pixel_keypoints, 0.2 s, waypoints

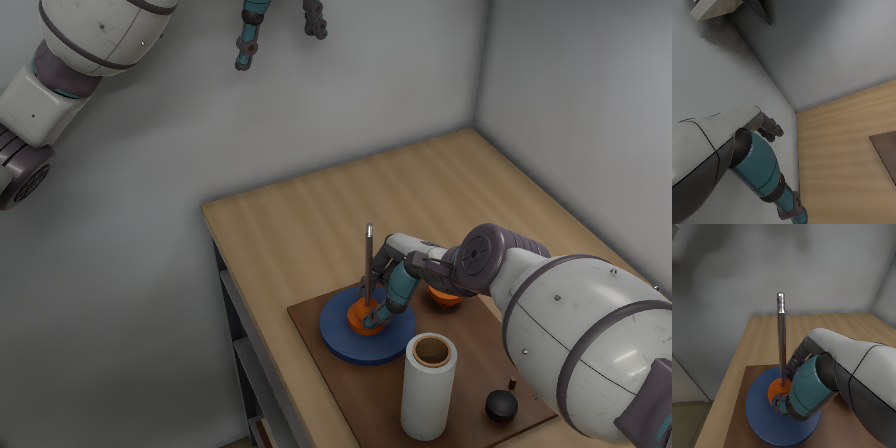R 50 117 944, -50 69 52, -11 -65 75, 16, tips 22 33 153, 23 84 154, 9 56 79. L -80 -267 956, 2 75 66, -71 47 -52, 119, tips 21 13 152, 30 -130 154, 6 -130 154. Camera 767, -2 -75 -66

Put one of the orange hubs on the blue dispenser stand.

R580539501534629507532613495t501514497i502488497m500500500 L439121500
